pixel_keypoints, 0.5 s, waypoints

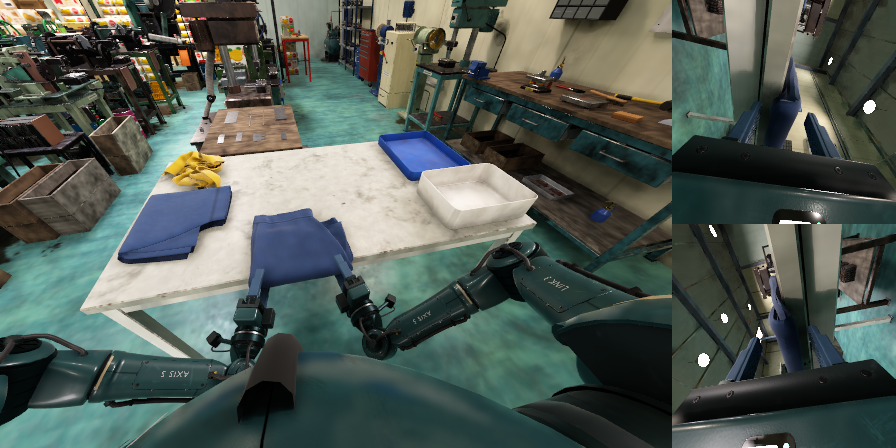R 7 118 607, -42 -65 63, 0 69 72, 65. L -189 147 576, -1 -72 70, 1 -70 -72, 60. Base. Head -12 44. Camera 513, 0 -72 -69

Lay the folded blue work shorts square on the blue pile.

R523621500502552512501573490 L414656500424573509429593493 B500500500
